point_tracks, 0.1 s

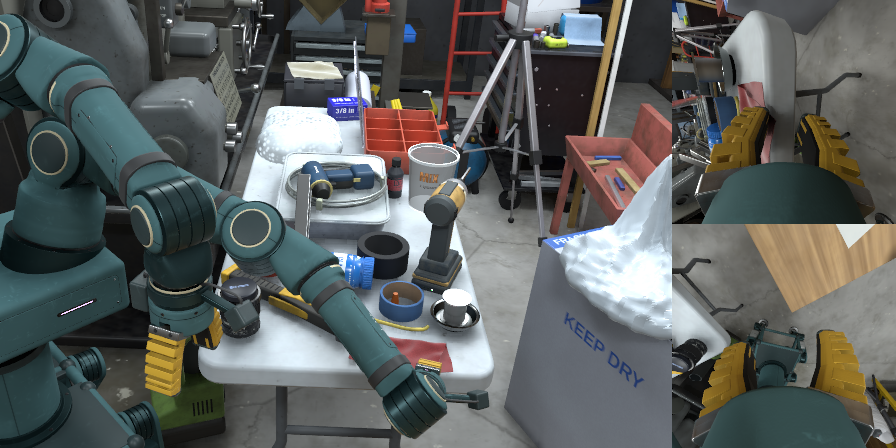R -175 160 788, -5 86 51, -36 46 -81, 62. L 149 266 1103, 22 10 97, -20 98 -6, 33. Camera 772, 4 -86 -51
0: (178.4, 275.3, 0.727)
1: (203.7, 338.6, 0.821)
2: (165.8, 382.5, 0.754)
10: (419.1, 396.0, 0.987)
11: (423.0, 401.4, 1.101)
12: (429.1, 369.4, 1.105)

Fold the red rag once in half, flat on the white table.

0: (179.1, 276.1, 0.726)
1: (204.0, 339.5, 0.820)
2: (166.8, 382.9, 0.754)
10: (419.0, 396.3, 0.988)
11: (423.4, 399.2, 1.103)
12: (428.5, 373.4, 1.105)
